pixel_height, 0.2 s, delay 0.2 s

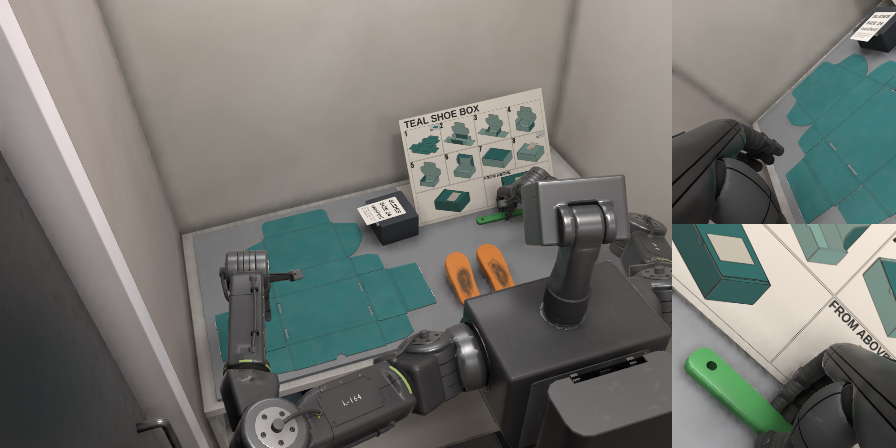R 367 1178 1313, -1 100 3, -27 -3 96, 17, tips 14 20 105, 16 51 105, 4 48 105, -10 48 102, -23 45 92. L -223 899 802, 0 100 0, 26 0 -97, 81, tips 13 10 103, 18 -89 104, 3 -90 105, -11 -90 102, -24 -88 86. Base. Camera 1203, -6 67 74, 100 9 0

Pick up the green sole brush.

R505206049500500500485t503538483i500480491m500489495r501495498l500501500 L262296303 B500500500
